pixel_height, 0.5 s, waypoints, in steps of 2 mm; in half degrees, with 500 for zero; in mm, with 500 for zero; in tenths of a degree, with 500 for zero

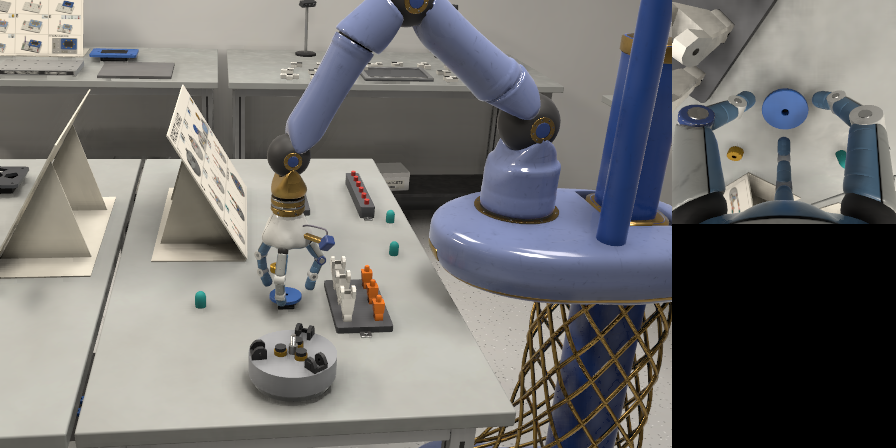R -61 670 1281, 0 100 0, -92 0 -38, 73, tips 0 -45 146, 38 22 147, -38 22 147. Base. Camera 1526, 2 39 92, 100 -4 0

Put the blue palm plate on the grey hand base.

R285292422500500500501t500500500i500500500m500500500
